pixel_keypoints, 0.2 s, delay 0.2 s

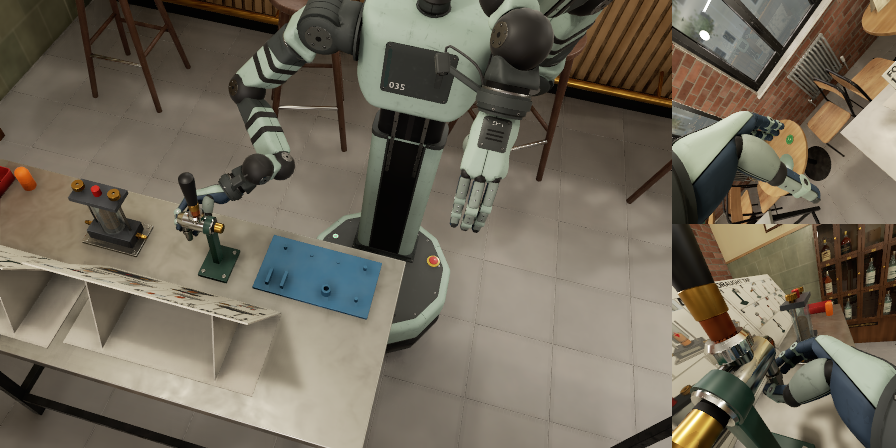R -325 9 1217, -32 93 -16, -94 -30 15, 25, tips 12 21 105, 20 58 105, 5 58 105, -8 34 55. L 171 -42 737, -4 57 82, 27 -79 56, 81, tips 13 10 103, 18 -89 104, 3 -89 105, -11 -90 102. Base. Camera 1126, 4 -57 -82

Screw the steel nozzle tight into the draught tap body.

R372430500358507501349503498t500506500i500495500m500495500r500500500 L650357500 B500500500
